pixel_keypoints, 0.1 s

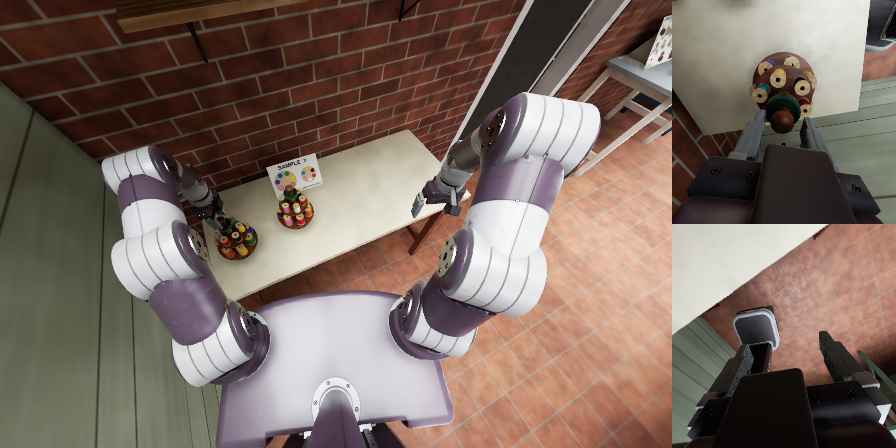R 296 -40 731, 0 51 86, 100 -8 5, 94. L -422 -16 851, 0 51 86, 5 86 -50, 50. Base. Camera 1741, 0 -51 -86

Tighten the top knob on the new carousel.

R609442500 L364461460380503465382478466 B500500500
